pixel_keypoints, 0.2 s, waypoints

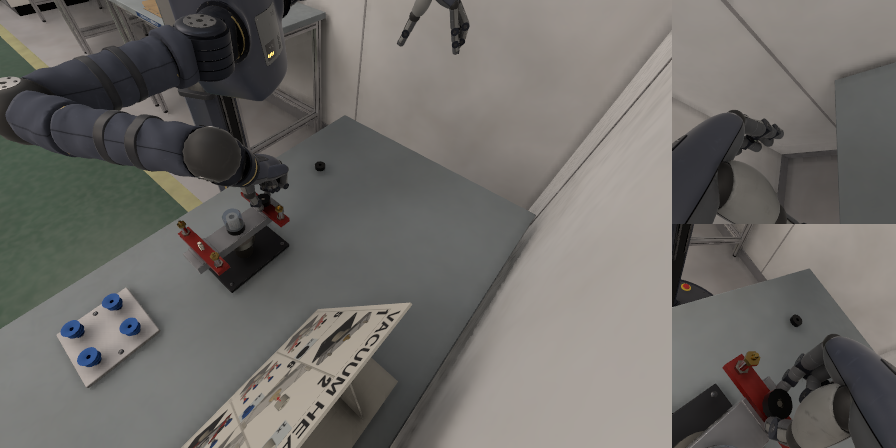R -149 -53 632, -2 62 78, 34 -73 59, 13, tips 13 27 125, 16 65 126, 6 45 69, -10 42 62, -21 41 56. L 201 -389 664, -3 62 79, -97 -20 12, 96, tips 15 12 123, 21 -106 124, 4 -106 125, -13 -107 122, -28 -104 102. Base. Camera 587, 3 -62 -78

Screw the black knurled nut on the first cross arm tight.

R415389498422471495431450501t496497500i504505500m500500499r500500501l500500500 L608134500 B500500500
